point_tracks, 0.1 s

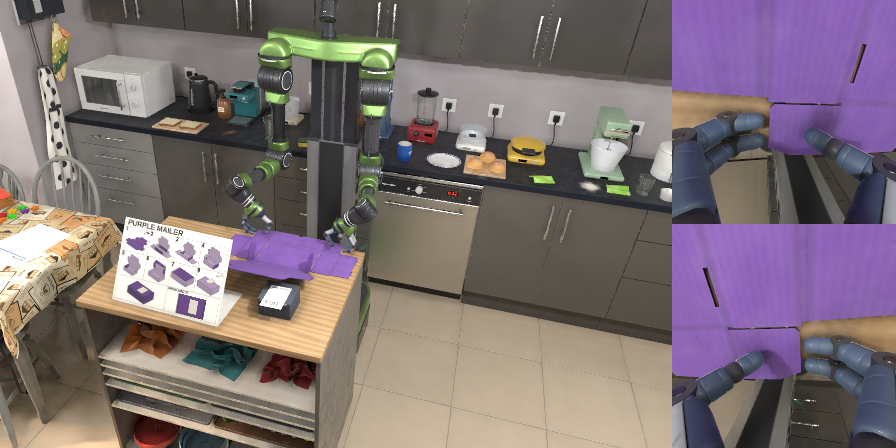R -333 41 2302, 12 87 48, -95 -3 31, 40, tips 0 -29 130, 12 28 130, -12 28 130. L 9 104 2222, -20 81 55, -94 -32 13, 40, tips 0 29 129, 12 -28 130, -12 -28 130. Base. Camera 1249, 4 -85 -52
0: (253.1, 208.1, 2.245)
1: (264.7, 232.8, 2.293)
2: (252.3, 232.2, 2.311)
3: (0.000, -0.029, 0.130)
4: (0.012, 0.028, 0.130)
5: (-0.012, 0.028, 0.130)
10: (343.1, 224.7, 2.155)
11: (330.5, 245.5, 2.225)
12: (343.9, 250.1, 2.218)
13: (0.000, 0.029, 0.129)
14: (0.012, -0.028, 0.130)
15: (-0.012, -0.028, 0.130)
base: (0.000, 0.000, 0.000)

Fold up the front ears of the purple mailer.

0: (255.5, 209.0, 2.243)
1: (267.3, 233.6, 2.290)
2: (254.7, 233.1, 2.309)
4: (0.012, 0.029, 0.131)
5: (-0.012, 0.028, 0.131)
10: (340.4, 224.6, 2.159)
11: (327.8, 245.2, 2.229)
12: (341.3, 249.9, 2.221)
